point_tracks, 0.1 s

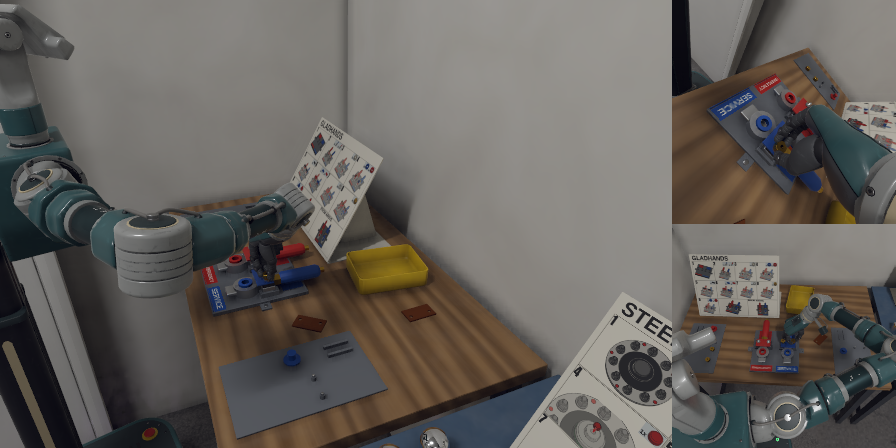R -155 109 1062, 4 89 46, -61 -34 71, 11, tips 14 33 124, 25 58 126, 6 60 125, -10 43 56, -22 42 50. Base. Camera 1530, -1 -89 -46
0: (260.1, 224.0, 1.006)
1: (269.4, 274.3, 1.051)
2: (262.4, 268.5, 1.073)
3: (0.014, 0.033, 0.124)
4: (0.025, 0.058, 0.126)
5: (0.006, 0.060, 0.125)
6: (-0.010, 0.043, 0.056)
7: (-0.022, 0.042, 0.050)
base: (0.000, 0.000, 0.000)

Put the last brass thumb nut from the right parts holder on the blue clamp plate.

0: (259.3, 224.6, 1.008)
1: (265.8, 274.5, 1.053)
2: (265.2, 269.8, 1.070)
3: (0.017, 0.047, 0.119)
4: (0.022, 0.049, 0.122)
5: (0.005, 0.053, 0.122)
